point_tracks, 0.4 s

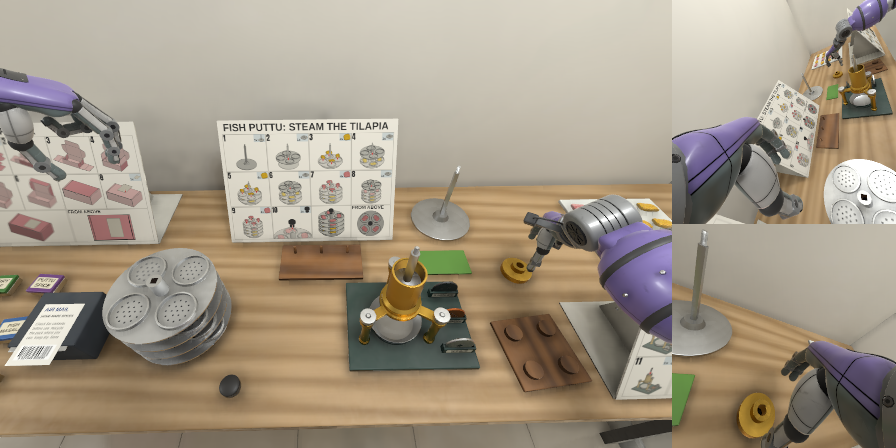R 437 58 661, 0 67 74, 50 -64 58, 80, tips 15 -1 124, 23 94 125, 6 94 125, -10 40 66. L -356 -89 425, 0 67 74, -77 48 -43, 52, tips 15 -13 125, 24 -80 125, 6 -80 125, -10 -40 66. Base. Head 0 48. Camera 621, 0 -67 -74
0: (564.3, 211.0, 0.573)
1: (530.8, 265.7, 0.632)
2: (536.3, 234.4, 0.690)
3: (0.015, -0.001, 0.124)
4: (0.023, 0.094, 0.125)
5: (0.006, 0.094, 0.125)
6: (-0.010, 0.040, 0.066)
10: (16.4, 72.0, 0.336)
11: (53.6, 170.6, 0.410)
12: (111.1, 150.8, 0.441)
13: (0.015, -0.013, 0.125)
14: (0.024, -0.080, 0.125)
15: (0.006, -0.080, 0.125)
16: (-0.010, -0.040, 0.066)
base: (0.000, 0.000, 0.000)
head: (-0.001, 0.838)

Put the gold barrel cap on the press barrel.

0: (555.4, 219.6, 0.591)
1: (523.6, 271.7, 0.652)
2: (529.2, 240.5, 0.710)
3: (0.015, 0.000, 0.124)
6: (-0.010, 0.040, 0.065)
10: (16.4, 72.0, 0.336)
11: (53.7, 170.6, 0.410)
12: (111.0, 150.9, 0.441)
14: (0.024, -0.079, 0.125)
head: (-0.001, 0.837)
